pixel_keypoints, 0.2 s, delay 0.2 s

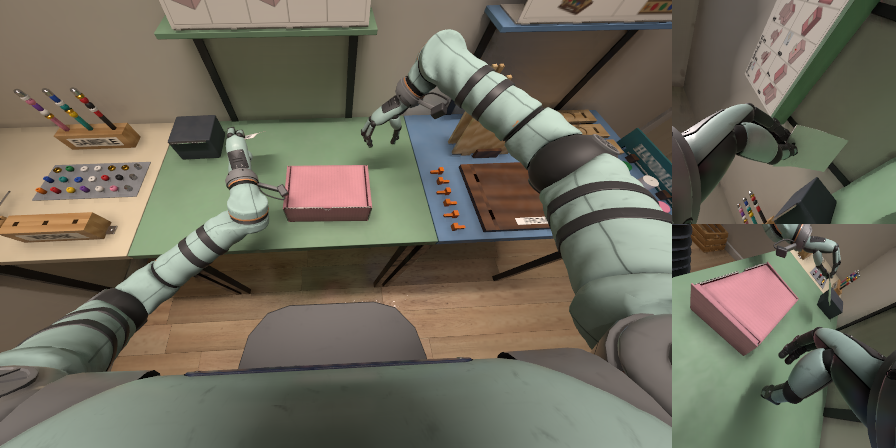R 119 -215 584, 11 45 89, -99 6 10, 45, tips 13 11 104, 17 68 106, 3 68 105. L -229 -203 541, -28 -57 78, 13 78 62, 0, tips 13 -35 104, 18 -45 104, 4 -44 106. Base. Camera 545, 1 -45 -89

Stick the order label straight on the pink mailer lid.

R548311500559374499531378501t500500500i500499499m500500500 L445408488443387489440374488t500494497i500504499m500503499 B500500500
